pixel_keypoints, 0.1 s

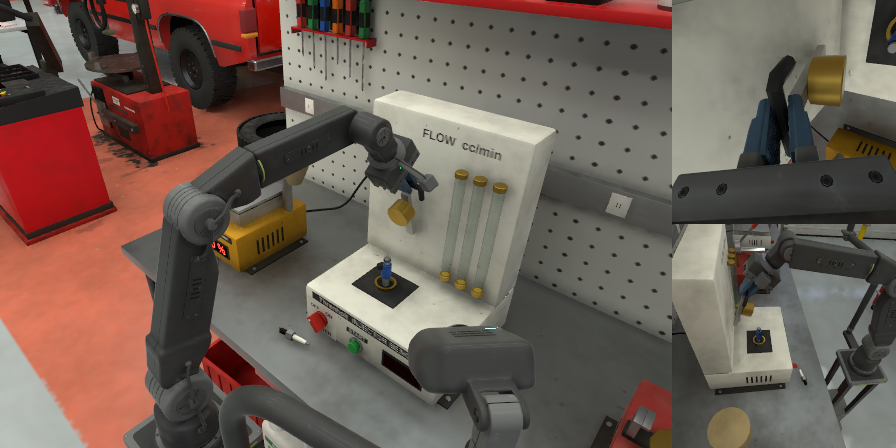R 141 -85 949, 43 40 80, -53 84 -14, 12. Camera 815, 0 -84 -54

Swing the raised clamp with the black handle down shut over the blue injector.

R536409488562445490555461491
